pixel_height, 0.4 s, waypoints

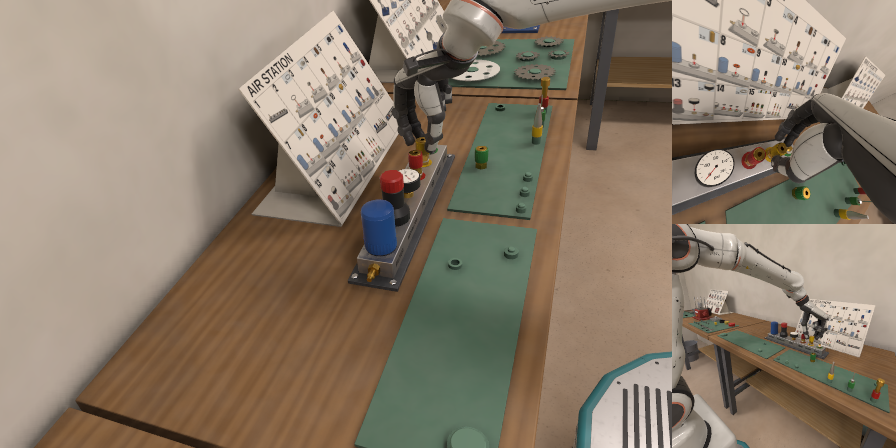R 98 510 955, 0 100 1, -46 -1 89, 28, tips 21 42 176, 34 91 178, 9 91 178, -14 56 91, -31 57 81. Base. Camera 598, -8 58 81, 99 13 0

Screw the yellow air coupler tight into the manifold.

R422138088500452499499t501500500i500500500m500500500r500500503l500499503 B500500500
